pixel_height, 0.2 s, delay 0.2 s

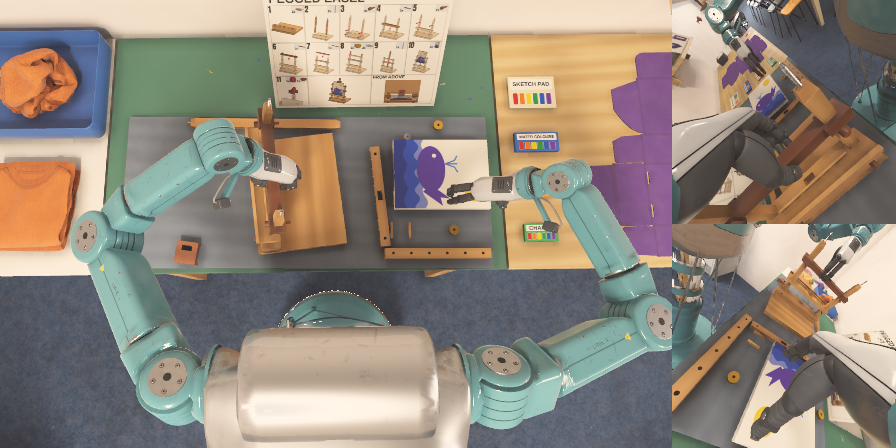R 325 1014 233, 0 100 0, -99 0 16, 96, tips 15 -12 123, 24 105 124, 6 106 125. L -125 918 250, -23 97 2, -97 -22 -8, 28, tips 16 -25 124, 24 -68 125, 7 -68 126. Base. Camera 1154, 0 98 18, 100 0 0

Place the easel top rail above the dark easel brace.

R471201137500499500497t500506501i500490501m500493500 L273181244500499500503t500501500i500499500m500498500 B500500500
